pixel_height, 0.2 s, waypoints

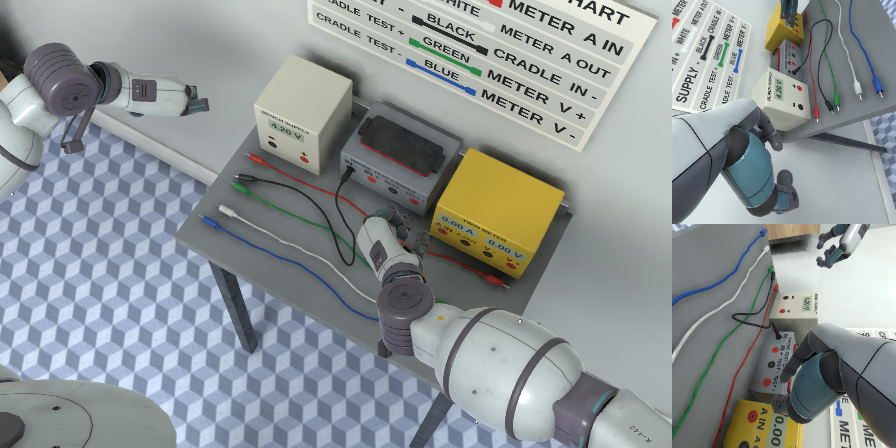R 130 1189 533, 53 61 58, -71 -5 70, 11, tips 21 36 153, 23 80 155, 9 54 93. L -285 1150 756, 0 87 50, -100 0 -1, 19, tips 24 -30 133, 26 -85 135, 9 -54 93. Base. Camera 1290, 0 91 42, 100 0 0

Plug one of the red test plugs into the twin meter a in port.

R446252092500508500501t500499500i500501500m500499499 L171103141500500500501t500500500i500500500m500500500 B500500500
